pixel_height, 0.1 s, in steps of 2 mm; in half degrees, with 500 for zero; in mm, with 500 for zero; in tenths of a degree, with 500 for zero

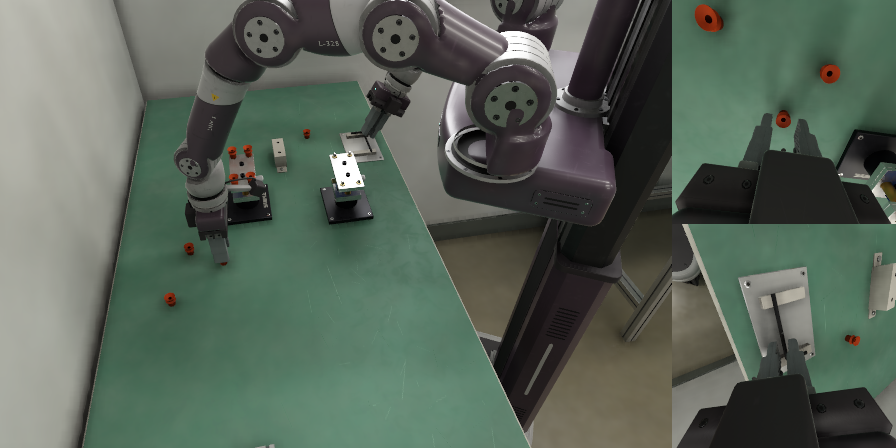R 83 700 1108, -48 87 -15, -85 -50 -16, 12. L -229 694 672, 0 100 0, -15 0 99, 30. Base. Camera 1554, 0 68 73, 100 1 0

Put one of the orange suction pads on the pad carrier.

R368129428500501500500 L220248430 B500500500
